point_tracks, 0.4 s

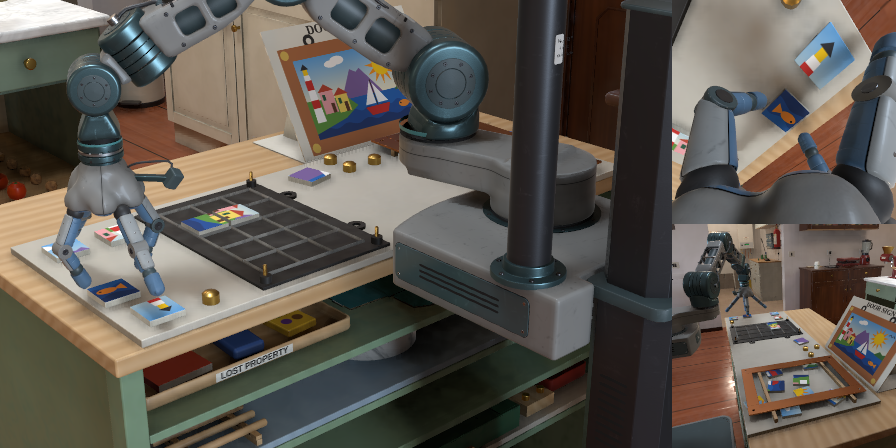R -309 60 1534, 2 93 38, -79 25 -57, 67, tips 0 -43 157, 124 0 138, 0 43 157, -124 0 138. Base. Camera 1493, -2 -92 -38
0: (103.4, 185.3, 1.488)
1: (139.7, 258.3, 1.558)
2: (82.9, 275.2, 1.509)
3: (0.000, -0.043, 0.157)
4: (0.124, 0.000, 0.138)
5: (0.000, 0.043, 0.157)
6: (-0.124, 0.000, 0.138)
base: (0.000, 0.000, 0.000)

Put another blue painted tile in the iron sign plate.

0: (105.0, 198.9, 1.497)
1: (137.7, 271.8, 1.564)
2: (88.0, 287.2, 1.520)
3: (0.000, -0.038, 0.157)
5: (0.000, 0.038, 0.157)
6: (-0.124, 0.000, 0.137)
